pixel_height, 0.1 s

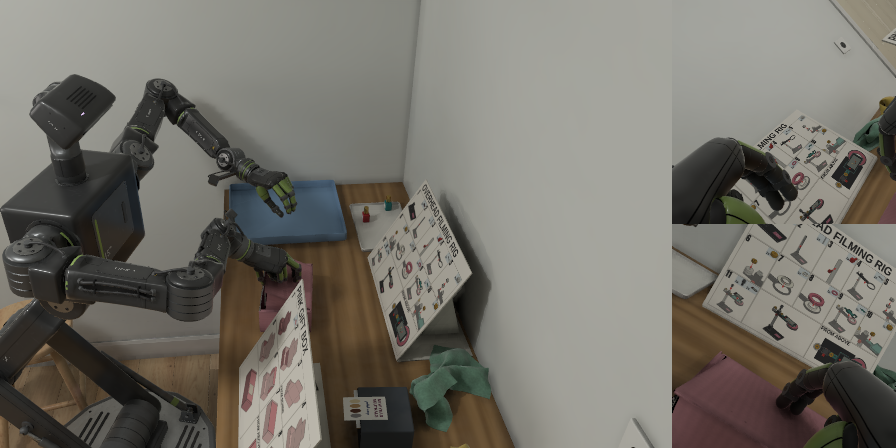R -122 1046 1297, 18 97 15, 98 -18 4, 65, tips 15 8 125, 24 87 126, 7 90 124, -10 41 63, -22 39 57. L -114 940 1461, 54 76 -36, -61 64 47, 30, tips 15 -25 124, 23 -69 125, 6 -69 125, -10 -40 66, -21 -39 60. Base. Camera 1142, 1 56 83, 100 -3 0

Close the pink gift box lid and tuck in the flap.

R275280092500500507485t500504500i500497500m499495501r500500500l500500500 L282208209509509514499t500500500i500500501r500501500l500500500 B500500500
